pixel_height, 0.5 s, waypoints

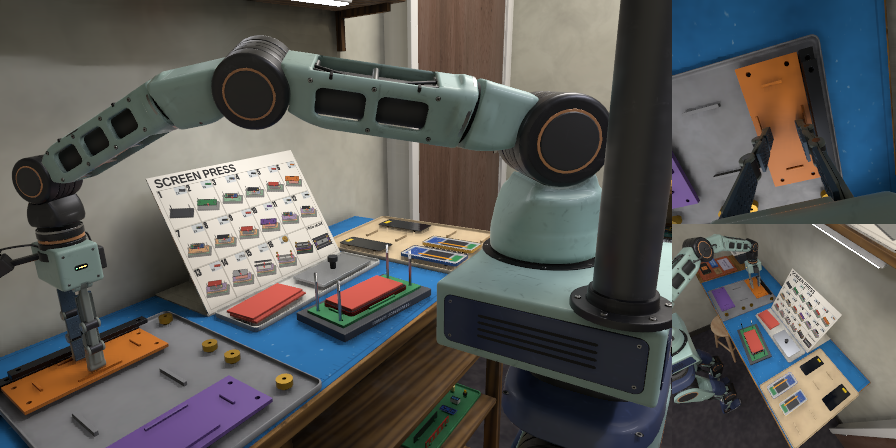R -418 388 694, 0 100 0, -77 0 64, 41. Base. Camera 430, -1 28 96, 100 5 0

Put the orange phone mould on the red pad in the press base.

R086351039500500500500 B500500500
